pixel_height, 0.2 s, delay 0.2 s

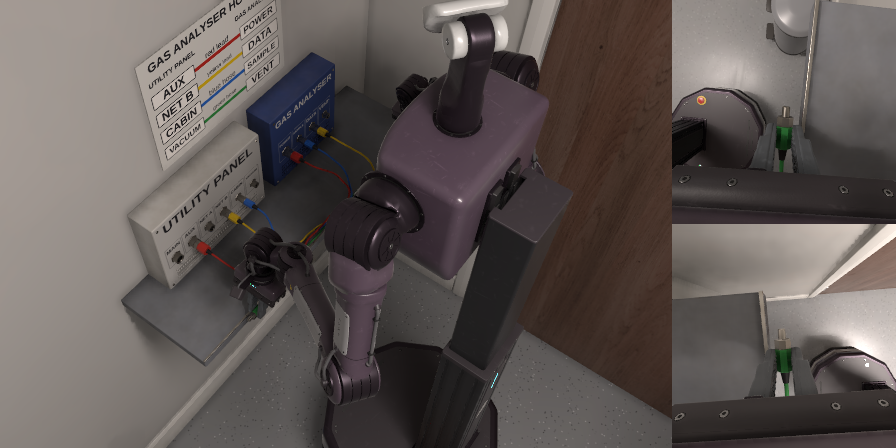R 232 1490 1356, 14 97 18, 81 0 -59, 15. L -161 1487 822, -13 98 -16, -80 -1 59, 16. Base. Camera 1531, 1 81 58, 100 -1 0

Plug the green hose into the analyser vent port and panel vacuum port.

R427140051500499500485 L270314053499502500485 B500500500
